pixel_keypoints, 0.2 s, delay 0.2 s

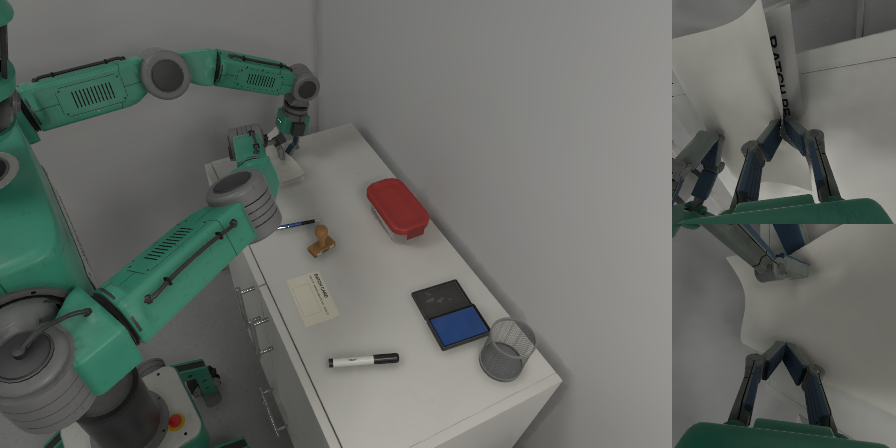R -228 -171 1325, -13 6 99, 15 99 -4, 0. L -142 -189 1368, -26 74 62, 86 -10 50, 3. Base. Camera 1709, 1 -68 -73

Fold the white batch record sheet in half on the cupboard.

R408396506409402505411417505 L457341503449398501445398504 B500500500
